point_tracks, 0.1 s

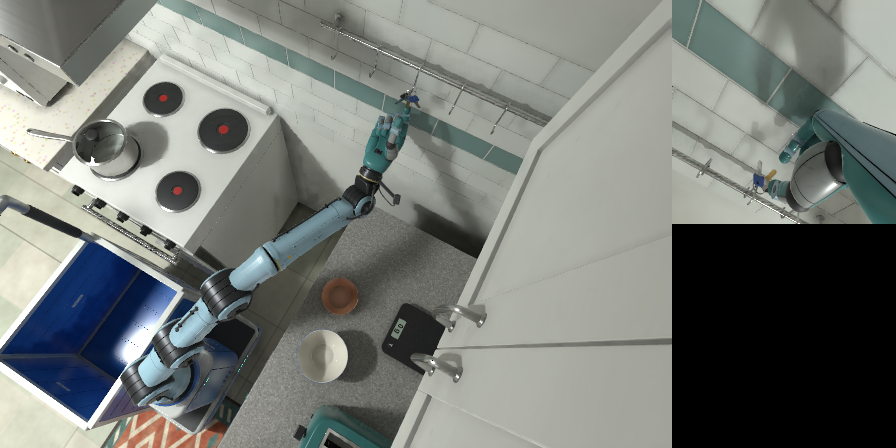R 166 -266 971, 14 -53 -84, 45 -72 53, 15, tips 18 32 148, 18 79 149, 8 52 89, -12 48 79, -25 46 71. Camera 2174, 0 -31 -95
0: (389.5, 149.4, 1.071)
1: (399.2, 120.2, 0.962)
2: (404.3, 112.2, 0.980)
3: (0.018, 0.032, 0.148)
4: (0.018, 0.079, 0.149)
5: (0.008, 0.052, 0.089)
6: (-0.012, 0.048, 0.079)
7: (-0.025, 0.046, 0.071)

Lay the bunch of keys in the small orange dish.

0: (391.9, 148.0, 1.065)
1: (401.1, 118.2, 0.956)
2: (404.5, 109.5, 0.975)
3: (0.017, 0.032, 0.148)
5: (0.008, 0.051, 0.089)
